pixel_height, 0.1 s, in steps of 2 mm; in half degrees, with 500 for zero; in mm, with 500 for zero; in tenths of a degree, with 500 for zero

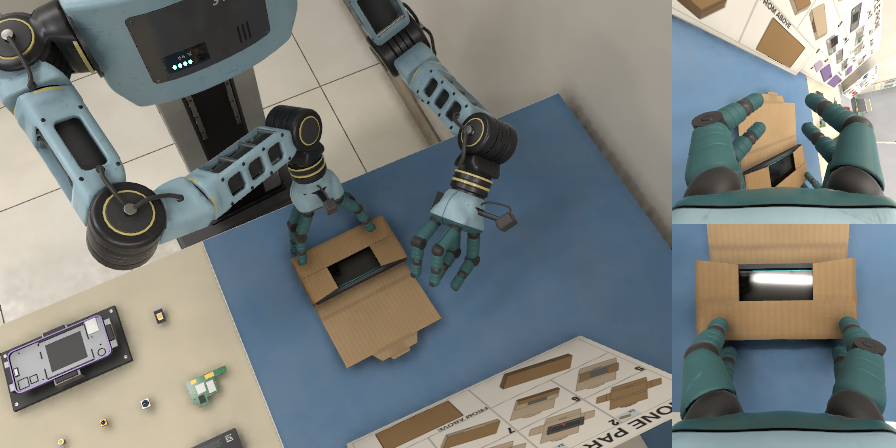R -43 1042 443, 23 86 -46, -89 0 -46, 112, tips 19 -66 131, 19 65 131, -19 66 131, -19 -66 131. L 124 952 337, -35 45 -82, -63 -76 -15, 42, tips 19 29 131, 19 -29 131, -19 -30 131, -19 29 131. Base. Camera 1868, -3 91 41, 100 3 0

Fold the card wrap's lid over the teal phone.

R331236410502499500488t498504501i500487504m500500500r500500500 L447299439527508514499t500500500i500500500m500500500r500500500 B500500500
